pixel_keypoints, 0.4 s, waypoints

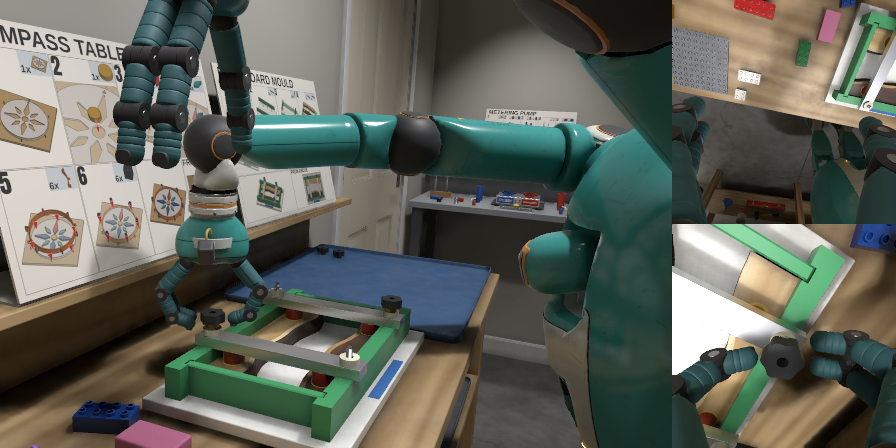R -162 132 712, -5 98 19, -98 -2 -17, 40, tips 0 -29 130, 12 28 131, -12 28 131. L -94 -61 388, -5 98 19, 20 -18 96, 126, tips 0 75 145, 12 -74 147, -12 -74 147. Base. Camera 1218, 5 -98 -19

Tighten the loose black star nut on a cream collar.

R377517500393641530358663469t500500500i500500500m500500500 L369120501405368501313377501 B500500500
